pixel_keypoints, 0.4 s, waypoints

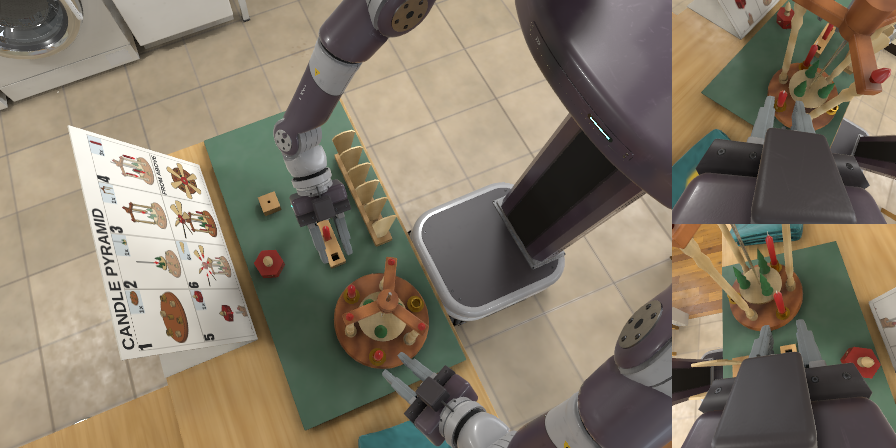R -2 49 849, 28 90 34, -94 34 -11, 35. L 104 239 754, -53 -28 80, 70 -68 22, 28. Camera 932, -4 -35 -94

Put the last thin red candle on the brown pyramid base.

R474381571499470553471476559 L624793468578706473558740473
